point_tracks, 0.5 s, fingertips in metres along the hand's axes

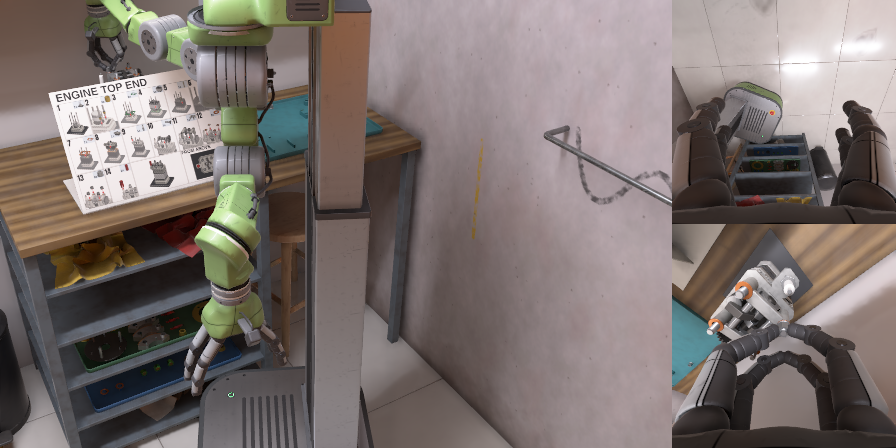R -628 -447 2061, -1 76 66, -99 -9 9, 6, tips 17 -11 146, 18 11 145, -18 5 145, -18 -5 145. L -164 233 1215, -3 84 54, -88 24 -41, 126, tips 18 74 147, 18 -74 147, -18 -74 147, -18 74 147. Base. Camera 1782, 2 -84 -54
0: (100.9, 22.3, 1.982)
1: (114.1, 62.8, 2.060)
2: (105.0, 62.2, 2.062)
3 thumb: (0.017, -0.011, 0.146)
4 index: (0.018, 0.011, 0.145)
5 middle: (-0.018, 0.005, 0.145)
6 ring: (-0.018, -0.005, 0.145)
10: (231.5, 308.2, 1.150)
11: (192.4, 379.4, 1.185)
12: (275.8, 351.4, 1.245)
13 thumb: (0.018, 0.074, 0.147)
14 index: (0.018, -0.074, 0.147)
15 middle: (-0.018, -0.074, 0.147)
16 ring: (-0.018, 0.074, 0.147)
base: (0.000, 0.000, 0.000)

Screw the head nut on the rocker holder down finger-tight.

0: (101.1, 22.6, 1.984)
1: (114.2, 63.6, 2.058)
2: (108.4, 62.4, 2.064)
3 thumb: (0.018, 0.018, 0.129)
4 index: (0.017, -0.026, 0.120)
5 middle: (-0.018, -0.031, 0.119)
6 ring: (-0.018, 0.031, 0.119)
10: (231.3, 308.1, 1.150)
11: (192.3, 379.3, 1.185)
12: (275.6, 351.2, 1.245)
